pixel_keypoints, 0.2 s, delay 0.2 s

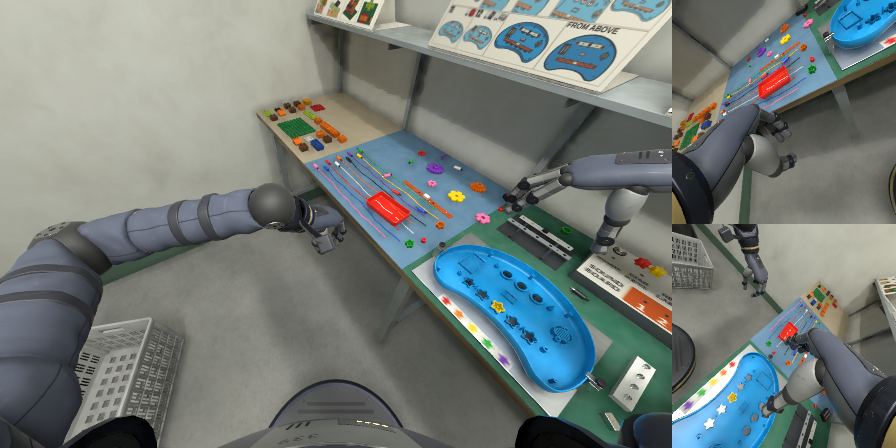R 332 2 353, 0 66 75, -72 -52 46, 96, tips 15 -12 123, 21 106 124, 4 106 125, -13 107 122, -28 104 102. L -18 50 559, 0 66 75, -69 55 -48, 25, tips 15 -27 124, 24 -67 125, 6 -67 126, -10 -40 66, -21 -39 60. Base. Head 0 49. Camera 535, 0 -66 -75

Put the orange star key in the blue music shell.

R789398499 L490477499485538499498521499t500501500i500500500m500500500r500500499l500500500 B500500377 E500499
